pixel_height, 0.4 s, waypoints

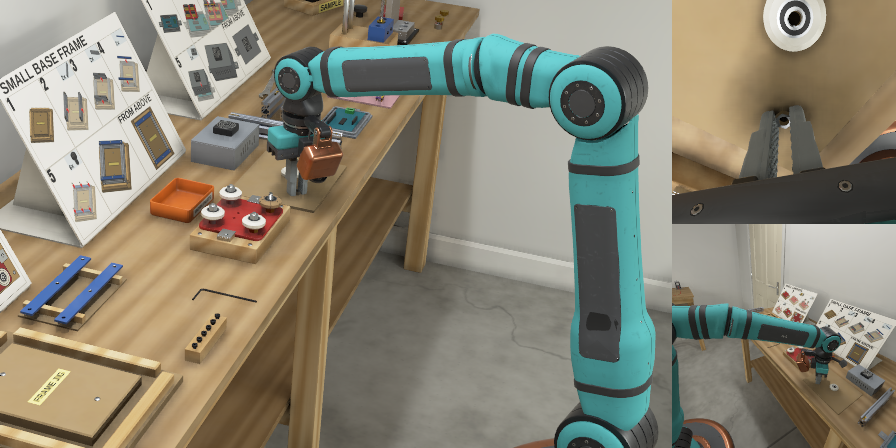R -6 925 1866, 0 100 0, 88 0 47, 12. Camera 944, 3 47 88, 100 -7 0

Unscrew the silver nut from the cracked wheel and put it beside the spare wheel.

R296187019500500500512
